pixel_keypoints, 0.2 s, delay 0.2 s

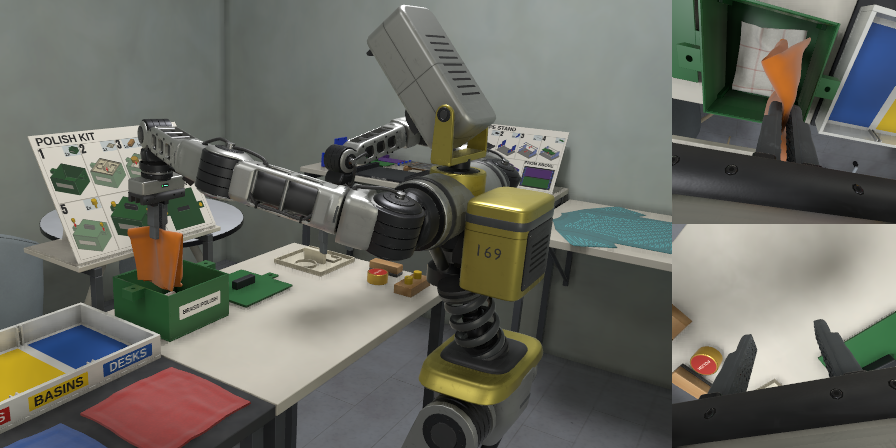R 1 53 1507, -4 96 27, -86 10 -50, 60. L -377 17 1355, -7 95 29, -56 20 -80, 7. Base. Camera 610, 4 -96 -27

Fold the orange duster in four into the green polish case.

R502458500 L318456502315539504323536500
